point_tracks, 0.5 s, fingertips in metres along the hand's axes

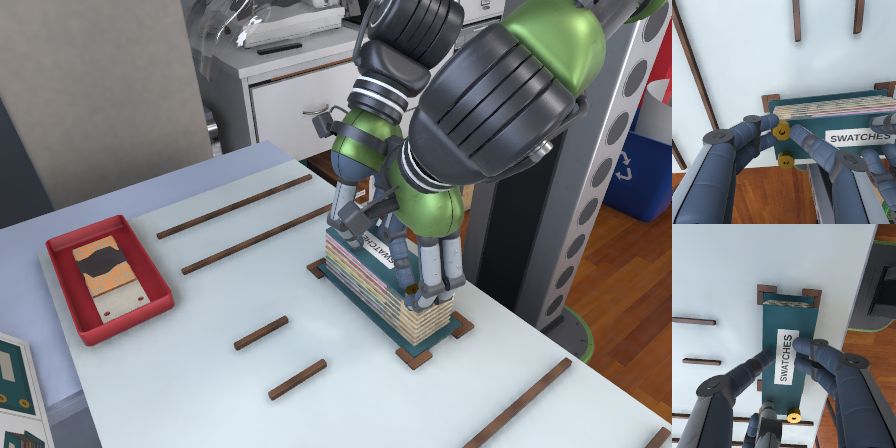R 37 7 566, 3 80 60, 69 -45 57, 20, tips 0 -19 146, 12 18 147, -12 18 146. L 83 65 493, 3 81 58, -41 -52 75, 12, tips 0 15 146, 12 -14 146, -12 -14 146. Base. Camera 446, -3 -80 -60
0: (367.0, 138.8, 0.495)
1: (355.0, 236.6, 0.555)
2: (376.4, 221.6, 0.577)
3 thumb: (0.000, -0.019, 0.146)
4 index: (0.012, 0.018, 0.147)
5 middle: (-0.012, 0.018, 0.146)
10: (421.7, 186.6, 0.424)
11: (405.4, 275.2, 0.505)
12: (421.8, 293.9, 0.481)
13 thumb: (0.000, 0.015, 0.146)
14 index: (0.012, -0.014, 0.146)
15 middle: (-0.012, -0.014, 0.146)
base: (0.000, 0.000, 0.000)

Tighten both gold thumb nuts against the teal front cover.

0: (367.0, 138.9, 0.494)
1: (354.9, 236.8, 0.555)
2: (376.5, 221.7, 0.577)
10: (425.0, 186.9, 0.423)
11: (416.6, 278.6, 0.500)
12: (412.9, 291.1, 0.485)
13 thumb: (0.000, 0.012, 0.145)
14 index: (0.012, -0.012, 0.146)
